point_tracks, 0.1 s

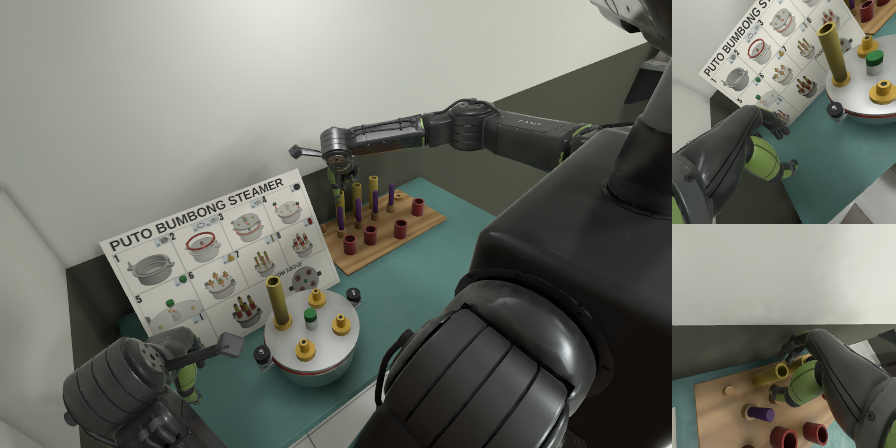R 9 -91 970, 5 78 62, 14 -62 77, 44, tips 15 17 124, 24 76 125, 6 76 125, -10 40 67, -22 39 60. L -217 239 521, 5 78 62, 35 57 -75, 41, tips 15 -19 124, 23 -75 125, 6 -75 125, -10 -40 66, -22 -39 60. Base. Camera 1470, -6 -78 -62
0: (335.9, 153.3, 0.896)
1: (336.6, 197.7, 0.946)
2: (339.6, 185.5, 0.995)
3: (0.015, 0.017, 0.124)
4: (0.024, 0.076, 0.125)
5: (0.006, 0.076, 0.125)
6: (-0.010, 0.040, 0.067)
7: (-0.022, 0.039, 0.060)
10: (165.4, 333.2, 0.446)
11: (194.7, 397.2, 0.498)
12: (193.2, 361.4, 0.543)
13: (0.015, -0.019, 0.124)
14: (0.023, -0.075, 0.125)
15: (0.006, -0.075, 0.125)
16: (-0.010, -0.040, 0.066)
17: (-0.022, -0.039, 0.060)
base: (0.000, 0.000, 0.000)

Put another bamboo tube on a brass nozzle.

0: (336.1, 155.6, 0.900)
1: (336.8, 199.6, 0.950)
2: (339.7, 187.4, 0.999)
3: (0.015, 0.018, 0.124)
4: (0.023, 0.076, 0.125)
6: (-0.011, 0.040, 0.066)
7: (-0.021, 0.039, 0.060)
10: (165.7, 333.0, 0.447)
11: (194.8, 397.1, 0.498)
12: (193.3, 361.2, 0.544)
14: (0.023, -0.074, 0.125)
17: (-0.021, -0.039, 0.060)
